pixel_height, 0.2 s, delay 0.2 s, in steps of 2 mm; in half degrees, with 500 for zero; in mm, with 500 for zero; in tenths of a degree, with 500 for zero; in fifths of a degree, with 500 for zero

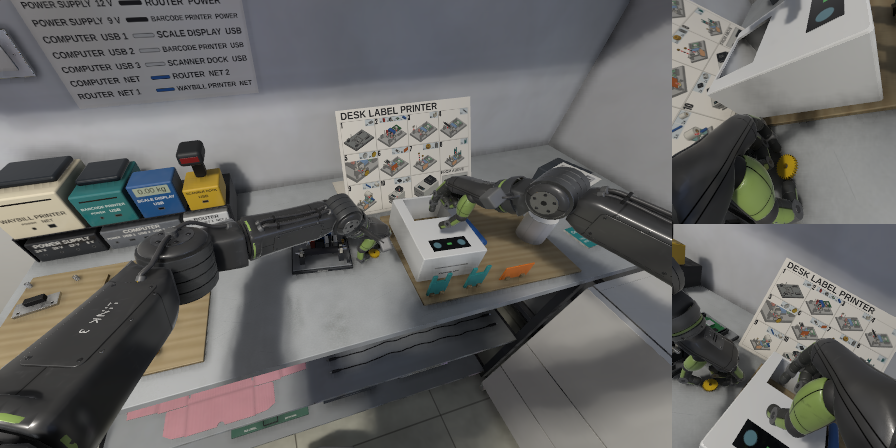R 227 409 456, -31 94 16, -32 -26 91, 17, tips 15 24 124, 15 69 125, 6 43 74, -10 41 67, -21 39 60. L 97 562 474, 0 100 0, -72 0 -70, 23, tips 17 -20 106, 16 -74 107, 6 -44 74, -10 -41 66, -21 -39 60. Base. Head 0 44. Camera 1380, 0 69 72, 100 0 0

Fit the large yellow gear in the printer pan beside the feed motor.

R437214485500500500499t500500500i500500500m500500500r500500500l500500500 L372253409500500500491t500495500i501509500m500500500r500500500l500500500 B500500500 E501500
